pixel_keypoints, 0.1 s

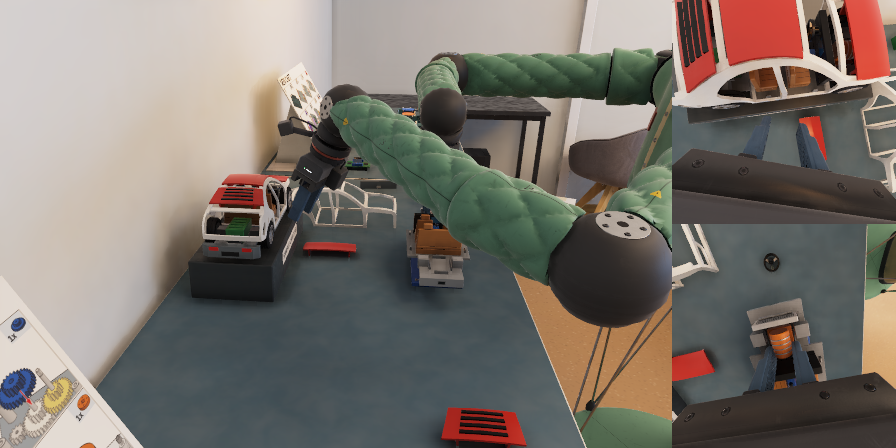R 196 -13 1121, 0 92 38, 100 4 -9, 22. L -63 -27 1046, -39 77 51, 44 -33 83, 36. Camera 1336, 1 -93 -38

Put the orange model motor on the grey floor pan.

R602404501593492500603493502 L489397500
